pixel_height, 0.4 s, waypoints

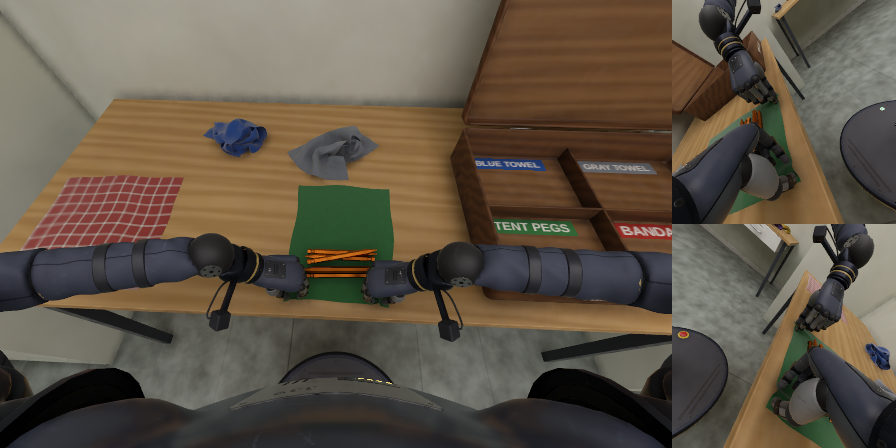R 93 605 180, -2 100 0, -99 -2 11, 7, tips 15 30 124, 16 59 126, 6 44 75, -10 40 66, -22 39 60. L -97 605 192, 3 100 0, -100 3 -8, 6, tips 15 -31 125, 15 -61 126, 7 -43 75, -10 -40 66, -21 -39 60. Base. Head 0 58. Camera 620, 0 85 53, 100 0 0

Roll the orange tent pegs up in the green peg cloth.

R375299013500500500493t500506500i501489499m500500500r500499500l500500500 L294294014500500500494t501492500i501509500m500500500r500500501l500500501 B500500500 E500500
